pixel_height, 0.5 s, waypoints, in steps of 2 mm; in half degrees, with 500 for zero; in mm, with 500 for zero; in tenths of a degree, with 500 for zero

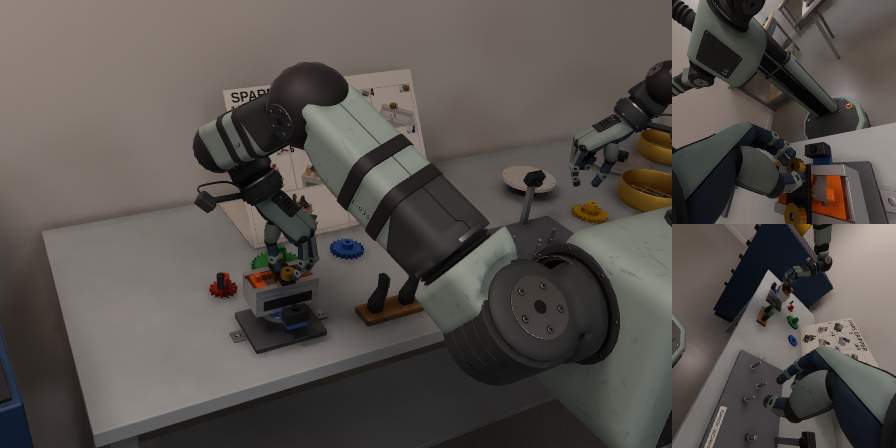R 465 502 1050, 1 100 0, -100 1 -4, 10, tips 12 23 104, 12 56 105, 5 37 62, -8 34 55. L -35 572 839, 1 100 1, -92 0 40, 18, tips 13 -22 105, 20 -53 106, 6 -52 105, -9 -36 47. Base. Camera 1520, 3 51 86, 100 -6 0

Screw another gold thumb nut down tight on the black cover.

R586180509500500500500t500500500i500500500m500500500r500500500 L288266474500402499513t500505500i500493500m500492500r500501504
